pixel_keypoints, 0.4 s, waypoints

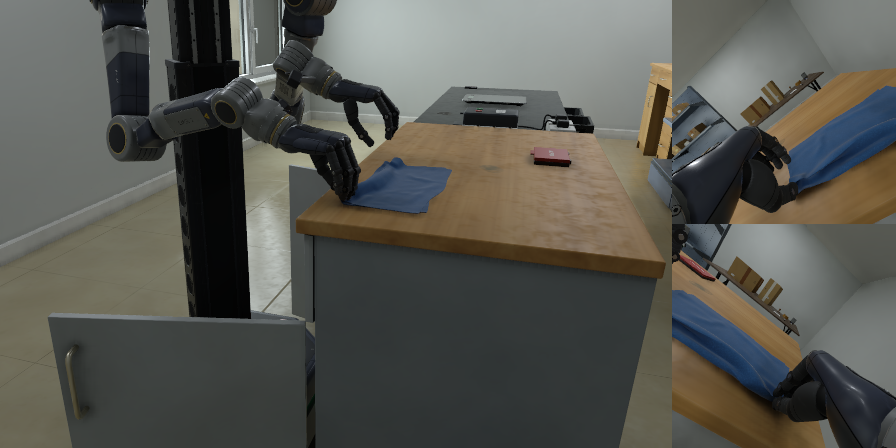R 19 -57 962, 40 90 20, 87 -30 -40, 0, tips 15 38 126, 22 49 125, 3 48 125, -13 47 121, -28 49 109. L 88 -179 1160, 40 90 20, -87 29 40, 27, tips 15 -26 125, 21 -67 126, 4 -67 125, -13 -68 122, -28 -70 109. Camera 1151, 1 -94 -35

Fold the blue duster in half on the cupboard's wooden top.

R482350500t501513496i499494497m500498499r500500500l500500500 L519274495530364497554350494t500500500i500500500m500500500r500500500l500500500
